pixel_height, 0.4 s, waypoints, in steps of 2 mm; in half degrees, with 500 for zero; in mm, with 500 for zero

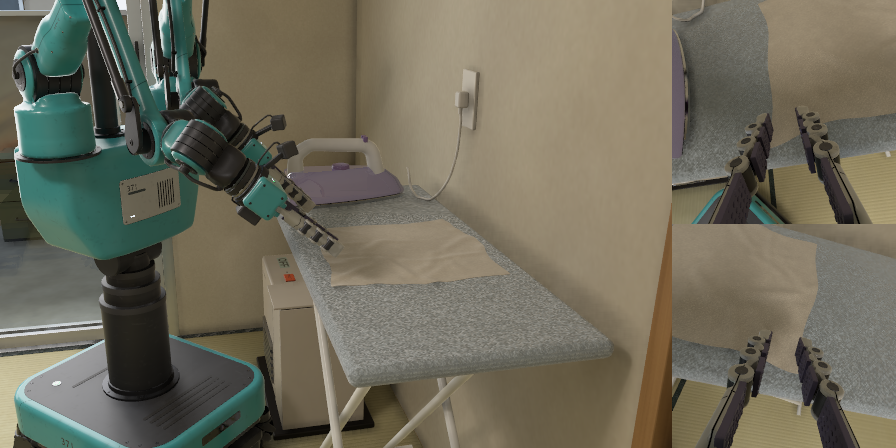R -13 383 1042, 74 64 18, 24 0 -97, 28. L -65 383 1275, 68 71 16, 23 0 -97, 28. Camera 1213, 0 32 95, 100 0 0

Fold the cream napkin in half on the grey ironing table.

R332270388509500465500 L306225389509499462500
